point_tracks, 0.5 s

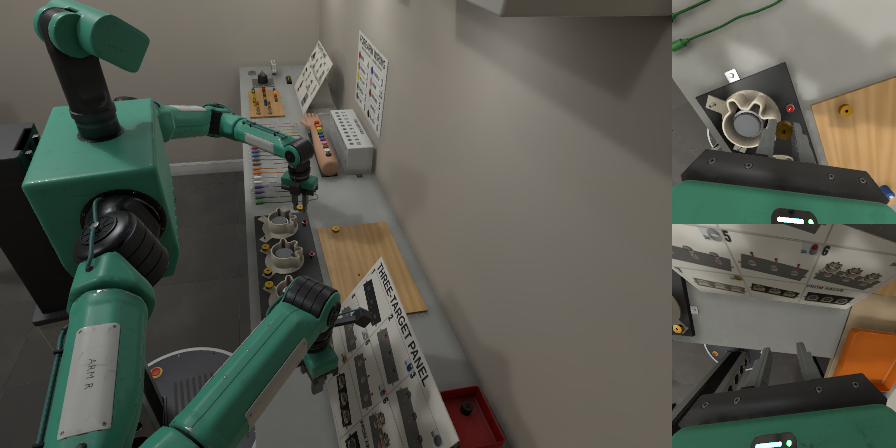R -46 286 765, -4 78 62, 48 56 -67, 36. L -119 -56 1372, -3 78 62, 95 23 -23, 22. Base. Camera 900, 3 -78 -62
0: (310.6, 337.1, 0.690)
1: (304.1, 364.1, 0.784)
2: (317.4, 388.7, 0.746)
10: (298.5, 175.7, 1.297)
11: (305.2, 207.6, 1.367)
12: (293.6, 204.8, 1.377)
base: (0.000, 0.000, 0.000)

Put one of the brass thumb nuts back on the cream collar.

0: (310.5, 337.2, 0.690)
1: (304.1, 364.2, 0.784)
2: (317.4, 388.8, 0.746)
10: (282.4, 173.1, 1.306)
11: (287.1, 203.6, 1.381)
12: (281.1, 203.5, 1.380)
